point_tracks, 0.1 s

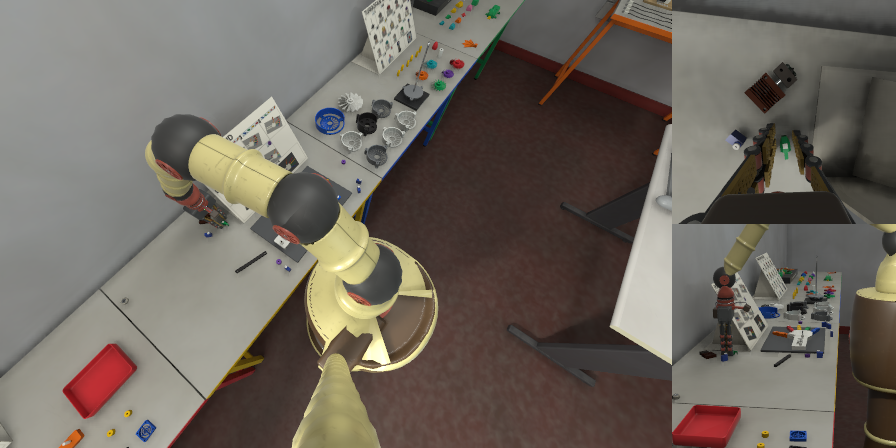R -477 -16 1043, 3 35 94, 50 -81 29, 26. Camera 973, 1 -41 -91
0: (203.4, 207.1, 0.930)
1: (214.9, 223.7, 1.036)
2: (222.1, 214.6, 1.049)

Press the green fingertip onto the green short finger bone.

0: (203.5, 207.1, 0.930)
1: (216.9, 221.1, 1.040)
2: (220.1, 217.1, 1.045)
